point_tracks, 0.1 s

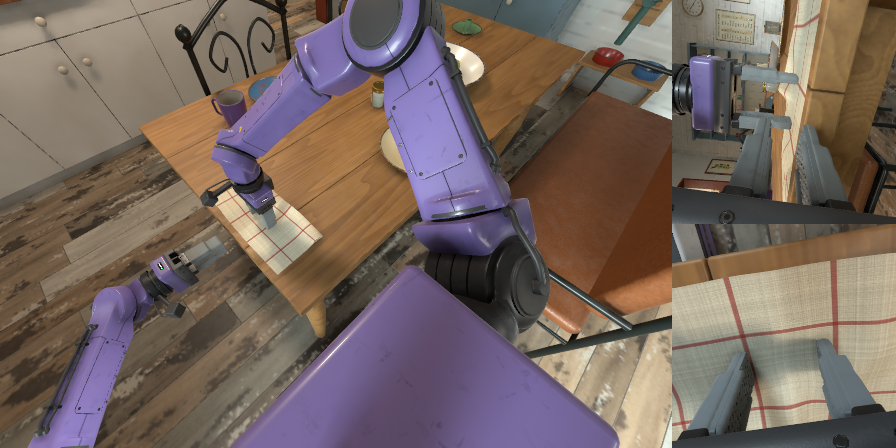R -185 -22 684, 0 54 84, -71 -59 38, 55. L -274 52 626, 74 -54 39, -6 53 85, 24. Camera 1335, 0 -55 -84
0: (248.8, 182.8, 0.583)
1: (270.8, 223.2, 0.670)
2: (252.9, 206.1, 0.698)
10: (164.7, 277.6, 0.579)
11: (219.1, 249.7, 0.645)
12: (213.2, 241.0, 0.607)

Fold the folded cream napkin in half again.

0: (245.8, 185.5, 0.582)
1: (267.9, 226.1, 0.668)
2: (250.4, 208.4, 0.697)
10: (174.7, 275.2, 0.598)
11: (225.6, 246.5, 0.662)
12: (219.2, 237.6, 0.625)
